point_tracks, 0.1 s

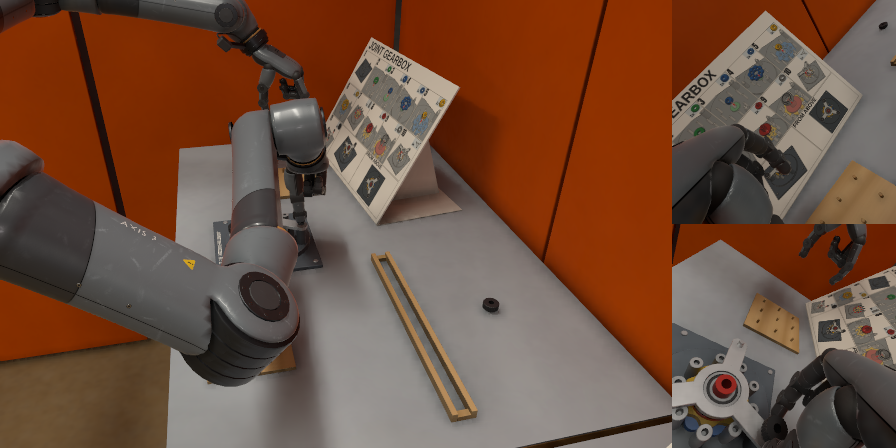R -59 -24 955, 0 87 50, 8 -50 86, 10, tips 17 27 124, 25 62 125, 6 45 64, -14 43 56. L -110 -250 1174, 0 85 52, -100 -4 6, 45, tips 16 -4 124, 27 -88 125, 6 -44 75, -13 -41 67. Base. Camera 559, 0 -85 -52
0: (298.8, 145.6, 0.895)
1: (300.2, 213.4, 0.942)
2: (302.4, 205.4, 0.968)
3: (0.017, 0.027, 0.124)
4: (0.025, 0.062, 0.125)
5: (0.006, 0.045, 0.064)
6: (-0.014, 0.043, 0.056)
10: (281.3, 51.5, 1.112)
11: (269.4, 107.5, 1.176)
12: (299.3, 108.1, 1.172)
13: (0.016, -0.004, 0.124)
14: (0.027, -0.088, 0.125)
15: (0.006, -0.044, 0.075)
16: (-0.013, -0.041, 0.067)
base: (0.000, 0.000, 0.000)

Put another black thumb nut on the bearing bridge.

0: (298.8, 148.4, 0.897)
1: (300.7, 214.6, 0.949)
2: (302.2, 209.1, 0.966)
3: (0.019, 0.038, 0.121)
4: (0.024, 0.051, 0.122)
6: (-0.013, 0.043, 0.056)
10: (281.3, 51.4, 1.112)
11: (269.5, 107.4, 1.176)
12: (299.3, 108.1, 1.172)
14: (0.028, -0.088, 0.125)
